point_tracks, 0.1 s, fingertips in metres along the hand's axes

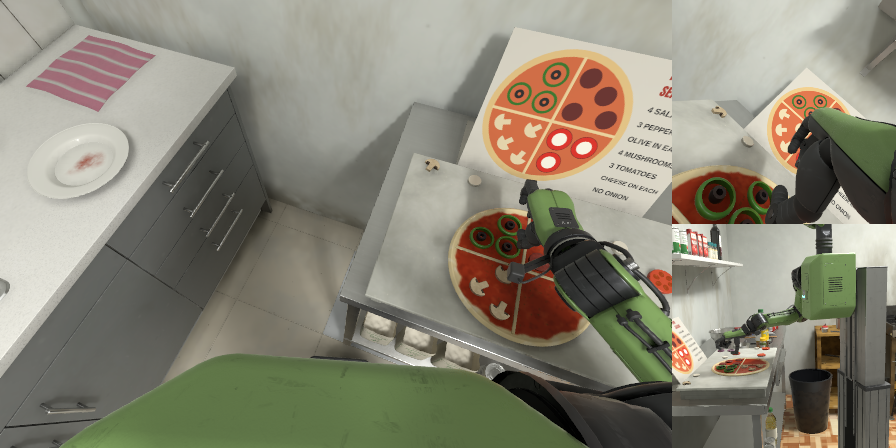R 346 -12 619, 12 9 99, 10 -99 8, 28, tips 16 17 107, 16 77 108, 6 44 74, -10 40 66. Camera 1586, 0 -47 -88
0: (553.5, 207.8, 0.500)
1: (518.5, 229.2, 0.617)
2: (520.0, 203.8, 0.620)
3 thumb: (0.016, 0.017, 0.107)
4 index: (0.016, 0.077, 0.108)
5 middle: (0.006, 0.044, 0.074)
6 ring: (-0.010, 0.040, 0.066)

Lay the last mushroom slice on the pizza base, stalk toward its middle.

0: (549.2, 197.4, 0.508)
1: (513.3, 220.3, 0.625)
2: (518.9, 195.8, 0.628)
6 ring: (-0.010, 0.040, 0.065)
